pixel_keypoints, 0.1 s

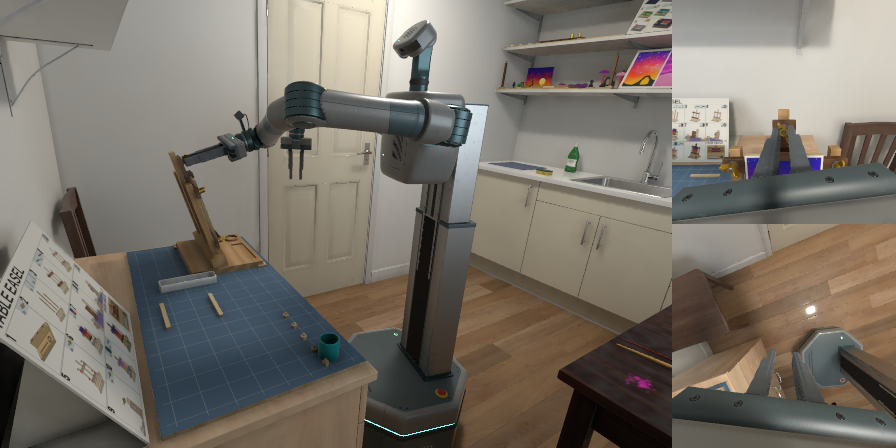R -174 -207 1613, -5 95 31, 100 4 6, 30. L -450 -193 1129, -84 39 -39, -53 -42 74, 14. Base. Camera 1324, 5 -95 -31

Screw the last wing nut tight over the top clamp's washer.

R460386500 L389385499352404495351401501 B500500500
